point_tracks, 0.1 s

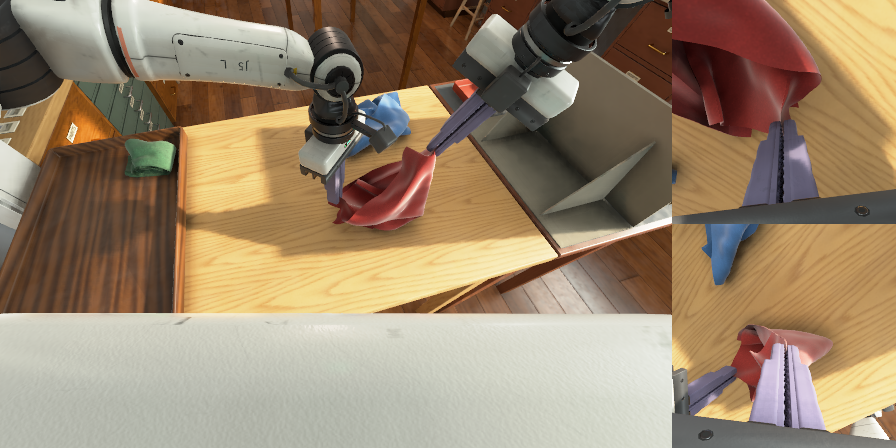R 172 -133 432, -27 31 91, 79 62 3, 2. L -3 -59 528, 1 49 87, -50 75 -43, 2. Base. Head 0 60. Camera 506, 0 -50 -87
0: (497.8, 87.7, 0.323)
1: (432.0, 139.8, 0.432)
2: (442.2, 148.0, 0.432)
10: (333.1, 151.5, 0.423)
11: (331.0, 198.2, 0.523)
12: (336.4, 190.6, 0.532)
base: (0.000, 0.000, 0.000)
head: (0.001, 1.046)

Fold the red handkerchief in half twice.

0: (496.7, 80.0, 0.314)
1: (431.3, 134.6, 0.425)
2: (442.5, 144.1, 0.424)
10: (324.1, 142.2, 0.400)
11: (323.8, 192.0, 0.501)
12: (329.4, 183.4, 0.511)
